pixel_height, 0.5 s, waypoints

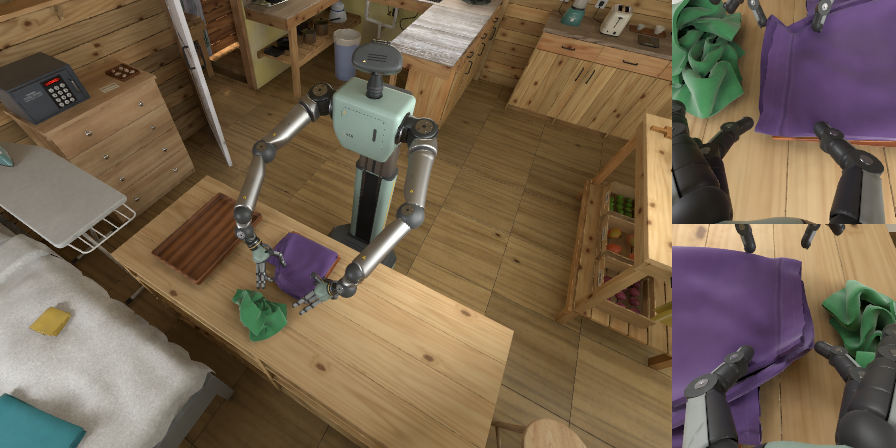R -234 1233 663, 53 74 -41, -51 -11 -86, 70, tips 0 -45 145, 23 103 129, 0 43 147, -23 100 131. L -82 1232 573, -61 74 28, 51 10 85, 70, tips 0 44 145, 23 -103 129, 0 -43 147, -23 -100 132. Base. Camera 1312, 2 80 60, 100 -2 0

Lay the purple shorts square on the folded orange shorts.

R246248172495501511501t500500499i500500500m500501500r500503497 L326293174487499499500t500500500i500500500m500500500r500497497 B500500500
